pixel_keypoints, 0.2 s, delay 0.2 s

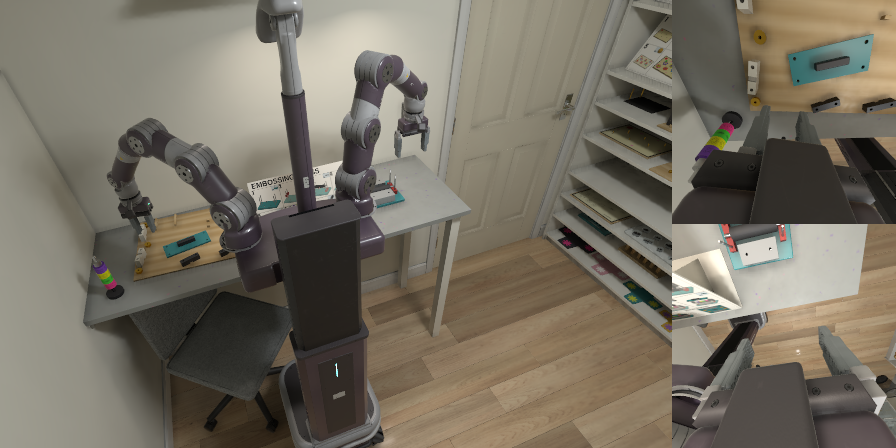R 272 -268 1476, 5 76 65, 94 -26 23, 94. L -685 17 1467, 7 76 65, 99 -13 6, 39. Base. Camera 1094, -5 -76 -65

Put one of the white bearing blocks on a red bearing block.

R576343500 L286482521307519520291521520 B500500500
